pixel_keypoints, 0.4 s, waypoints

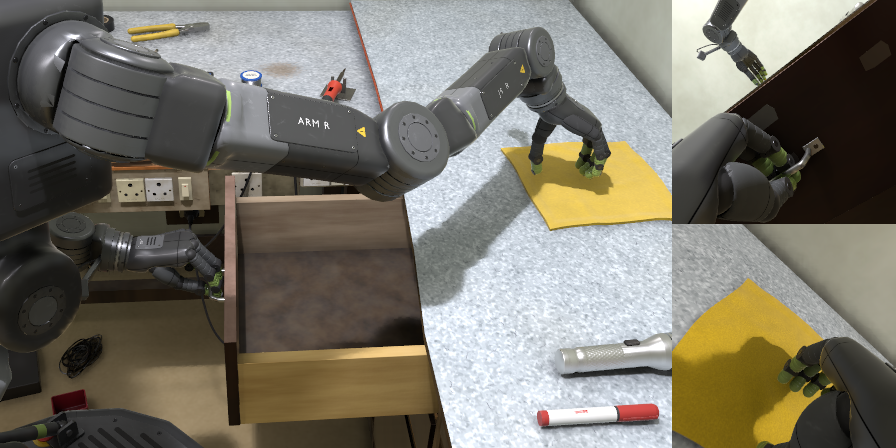R 349 -92 1277, -4 81 59, 98 -7 16, 58, tips 15 10 124, 21 83 125, 4 83 125, -12 84 122, -28 86 109. L -189 102 1254, 62 63 48, -79 54 31, 0, tips 16 -49 121, 23 -54 125, 5 -47 122, -10 -43 56, -22 -42 51. Camera 1487, 4 -80 -60

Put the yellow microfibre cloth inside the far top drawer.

R735327511697430510741426510t500500500i500500500m500500500r500500500l500500500 L319524499370601499380591499t506467477i496520490m499513491r500500500l500500500
